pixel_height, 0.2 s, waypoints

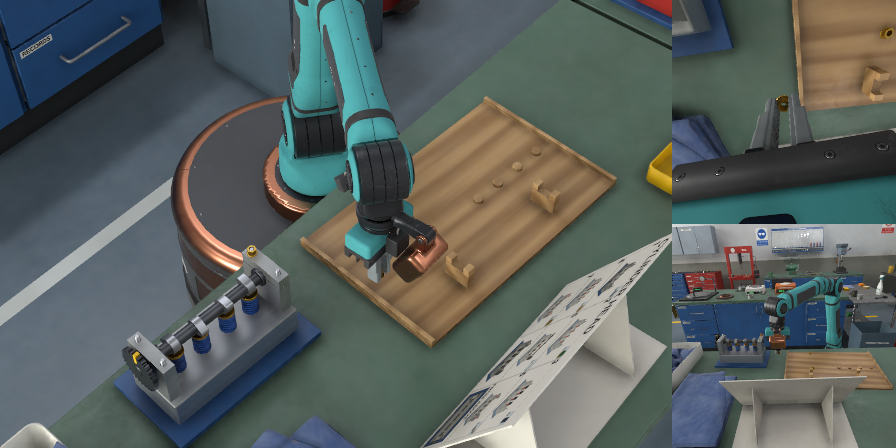R 35 1385 1069, 0 100 0, 64 0 77, 12. Camera 1533, -2 77 64, 100 2 0

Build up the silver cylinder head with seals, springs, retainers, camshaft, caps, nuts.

R359266156500455500488
